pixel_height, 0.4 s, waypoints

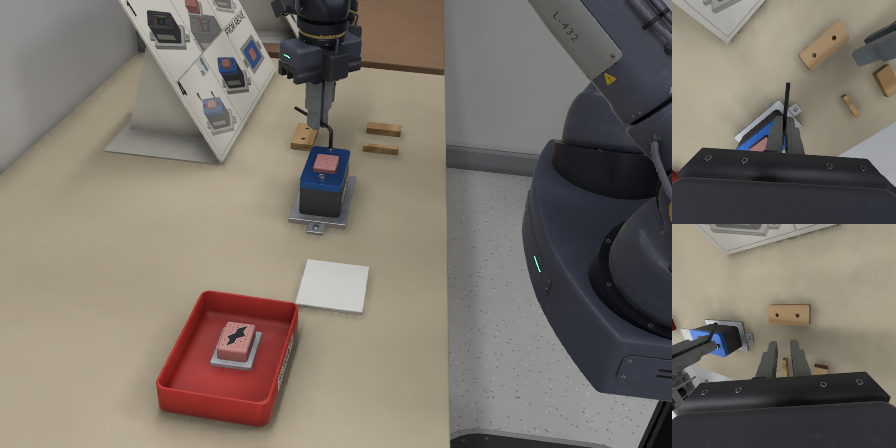R 12 443 1076, -5 91 -42, 10 42 90, 18. L -2 424 934, 0 100 2, 80 -1 60, 4. Base. Camera 521, 3 54 84, 100 -6 0

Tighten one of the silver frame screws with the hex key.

R327093077 L319117097500512500496 B500500501
